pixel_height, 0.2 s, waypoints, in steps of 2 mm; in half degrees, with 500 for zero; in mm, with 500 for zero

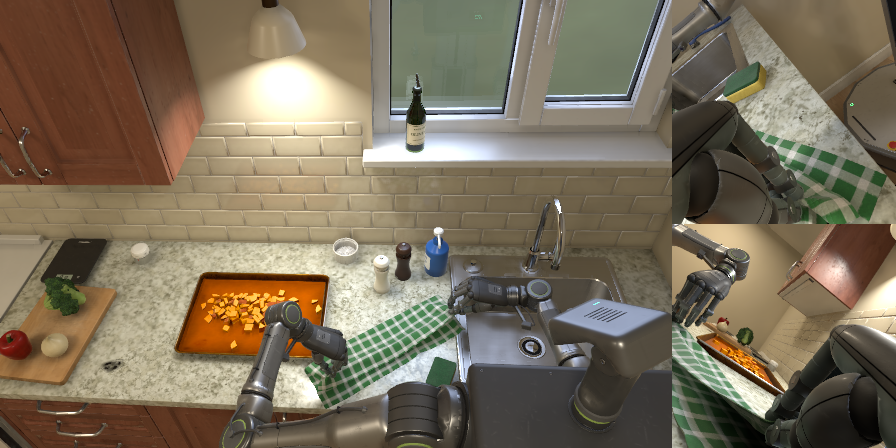R 272 1320 1013, -71 70 10, -69 -71 11, 0, tips 17 46 149, 25 60 149, 5 60 149, -15 57 145, -33 60 130. L -100 1330 825, 0 100 0, -99 0 11, 0, tips 16 -46 149, 26 -60 149, 5 -57 149, -15 -58 145, -33 -60 130. Camera 2292, -4 68 73, 100 7 0

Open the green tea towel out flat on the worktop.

R455312482501498501500t502516495i499493497m500498499l500500500 L332373478500500500500t503487496i499507497m500501500r500500500l500500500
